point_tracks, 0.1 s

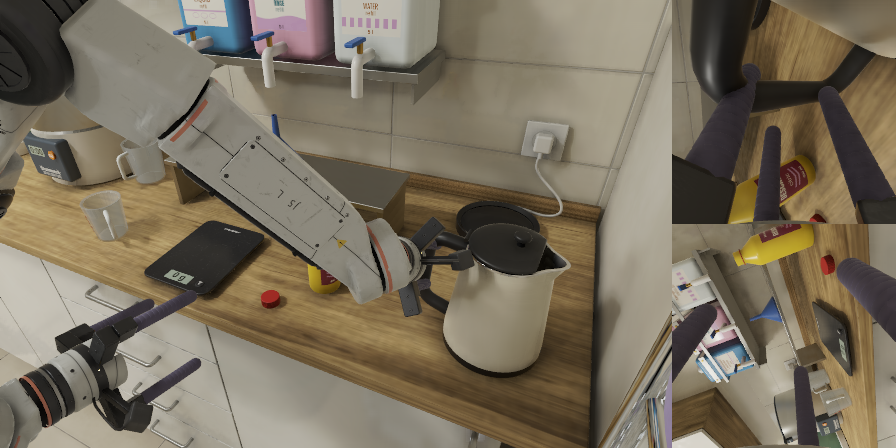R -227 140 627, 56 -30 77, 35 93 11, 116. L 141 62 744, 42 8 91, 21 96 -18, 61. Camera 599, -4 -83 -56
0: (90.6, 369.2, 0.534)
1: (155.6, 278.0, 0.619)
2: (192.8, 365.2, 0.634)
10: (398.4, 259.9, 0.635)
11: (424.8, 283.6, 0.737)
12: (412.9, 236.7, 0.751)

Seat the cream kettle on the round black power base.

0: (90.5, 369.2, 0.534)
1: (155.4, 277.9, 0.619)
2: (192.6, 365.1, 0.634)
10: (402.7, 259.8, 0.656)
11: (428.3, 282.9, 0.757)
12: (416.5, 237.2, 0.772)
